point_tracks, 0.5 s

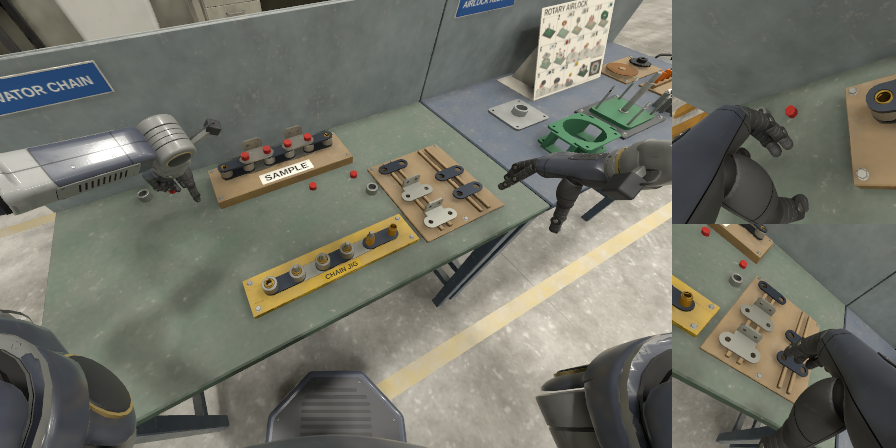R 368 -38 508, 0 58 82, -43 -74 52, 96, tips 15 -12 123, 21 106 124, 4 106 125, -13 107 122, -28 104 102. L -366 -81 657, -1 58 82, 81 48 -33, 49, tips 15 -15 124, 24 -78 125, 7 -79 126, -10 -40 66, -22 -39 60. Base. Head 0 54. Camera 1434, 0 -58 -81
0: (574.3, 153.0, 0.410)
1: (554.4, 225.6, 0.477)
2: (504.9, 183.0, 0.538)
3: (0.015, -0.012, 0.123)
4: (0.021, 0.106, 0.124)
5: (0.004, 0.106, 0.125)
6: (-0.013, 0.107, 0.122)
7: (-0.028, 0.104, 0.102)
10: (160.9, 151.4, 0.559)
11: (195.5, 196.5, 0.645)
12: (178.0, 184.2, 0.668)
13: (0.015, -0.015, 0.124)
14: (0.024, -0.078, 0.125)
15: (0.007, -0.079, 0.126)
16: (-0.010, -0.040, 0.066)
17: (-0.022, -0.039, 0.060)
base: (0.000, 0.000, 0.000)
head: (0.000, 0.948)

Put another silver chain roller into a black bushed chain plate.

0: (574.2, 153.1, 0.410)
1: (554.4, 225.6, 0.477)
2: (504.9, 183.1, 0.538)
10: (115.3, 140.5, 0.584)
11: (157.1, 183.5, 0.674)
12: (136.7, 175.8, 0.690)
13: (0.015, -0.014, 0.124)
17: (-0.021, -0.039, 0.059)
